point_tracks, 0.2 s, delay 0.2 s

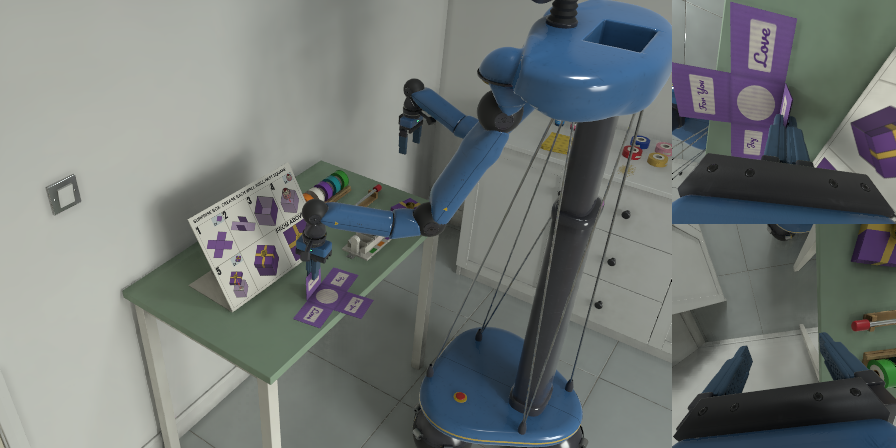R 274 -294 2547, -1 82 57, -56 47 -68, 94. L -69 148 2031, -5 81 59, -90 -29 33, 5. Base. Camera 1356, 1 -82 -57
0: (411.0, 114.8, 2.478)
1: (415.9, 138.2, 2.586)
2: (401.2, 150.2, 2.508)
10: (313.1, 240.7, 1.960)
11: (308.1, 271.4, 2.035)
12: (315.6, 274.1, 2.027)
base: (0.000, 0.000, 0.000)

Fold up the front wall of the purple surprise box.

0: (411.1, 114.7, 2.478)
1: (416.1, 138.2, 2.586)
2: (401.3, 150.2, 2.507)
10: (324.7, 245.0, 1.952)
11: (313.3, 272.6, 2.030)
12: (319.2, 275.7, 2.026)
